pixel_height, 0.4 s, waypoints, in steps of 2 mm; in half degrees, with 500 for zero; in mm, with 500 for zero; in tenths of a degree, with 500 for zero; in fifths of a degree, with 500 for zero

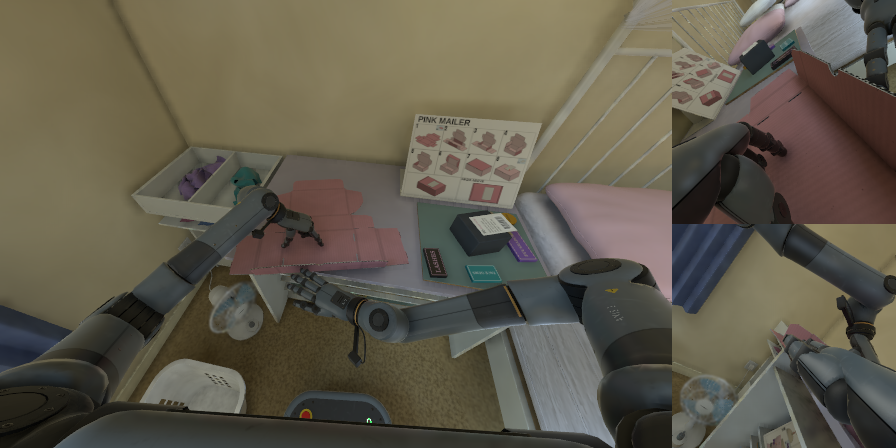R -50 617 248, -35 91 24, -75 -42 51, 28, tips 58 103 74, 33 143 96, 6 153 101, -22 145 95. L -106 588 449, 3 100 1, -99 3 -15, 75, tips 16 18 119, 29 -102 124, 6 -44 75, -13 -40 66. Base. Head 3 48. Camera 1362, 0 74 67, 100 0 0

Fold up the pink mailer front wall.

R317296374500500500499t501500500i500500501m500500501r500500500 L302245380499501504484t501499500i499512503m500500500r500500500 B500500500 E501500
